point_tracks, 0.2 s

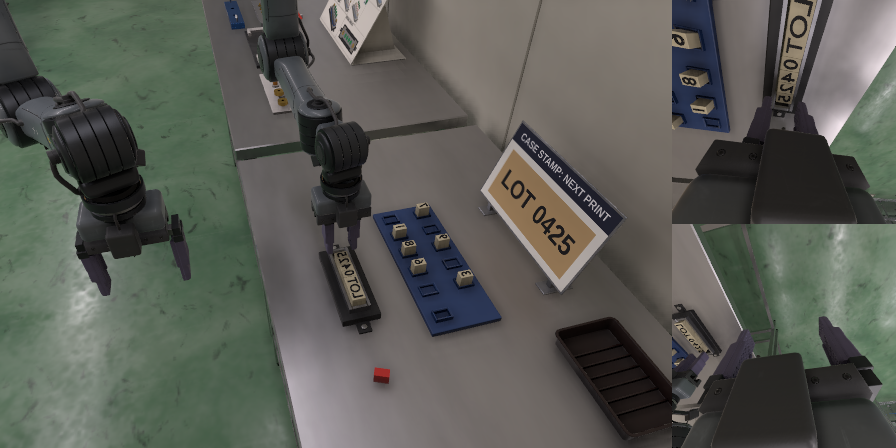R -258 69 681, 0 74 67, -97 18 -19, 94. L 8 33 925, 0 74 67, -97 17 -19, 34. Base. Camera 712, 0 -74 -67
0: (118.6, 205.8, 0.600)
1: (187.4, 265.7, 0.691)
2: (99.9, 282.1, 0.670)
10: (339.7, 190.0, 0.844)
11: (324.9, 243.7, 0.920)
12: (353.4, 238.5, 0.930)
base: (0.000, 0.000, 0.000)

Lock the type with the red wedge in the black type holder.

0: (118.6, 205.8, 0.600)
1: (187.4, 265.7, 0.691)
2: (99.9, 282.2, 0.669)
10: (342.3, 192.4, 0.834)
11: (325.9, 246.4, 0.910)
12: (357.0, 241.3, 0.920)
